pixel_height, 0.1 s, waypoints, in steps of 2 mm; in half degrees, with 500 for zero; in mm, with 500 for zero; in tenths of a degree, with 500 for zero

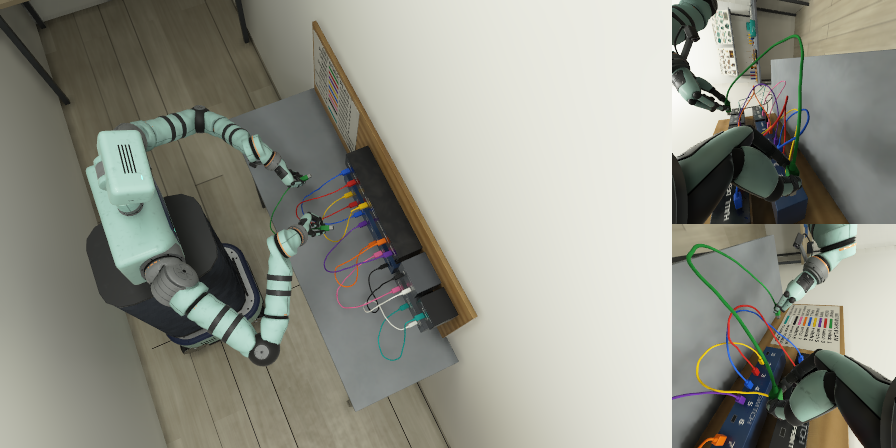R -12 1478 539, 70 71 4, -5 0 100, 4, tips 13 28 104, 13 50 105, 6 38 52. L -86 1567 747, 65 71 27, -40 2 91, 4, tips 13 -27 104, 13 -50 106, 6 -38 53. Base. Camera 2576, 2 94 35, 100 -2 0

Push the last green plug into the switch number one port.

R322227549500500500496t501510497i502489496m500500500 L311178496503500498496t501483493i503517493m500500500 B500499500
